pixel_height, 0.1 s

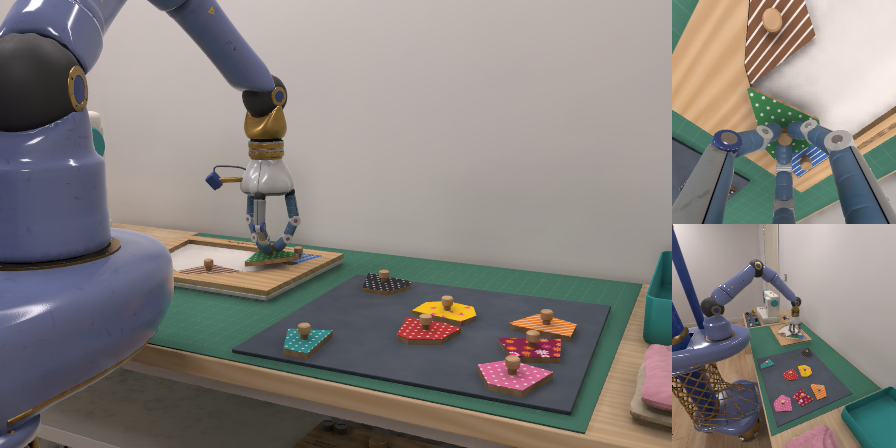R -117 293 1243, 0 100 -1, 24 1 97, 10, tips 0 -12 146, 11 6 146, -13 7 146. Base. Camera 346, 0 20 98, 100 1 0

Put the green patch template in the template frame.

R268245051500500500490t500509495i486493492m514494492
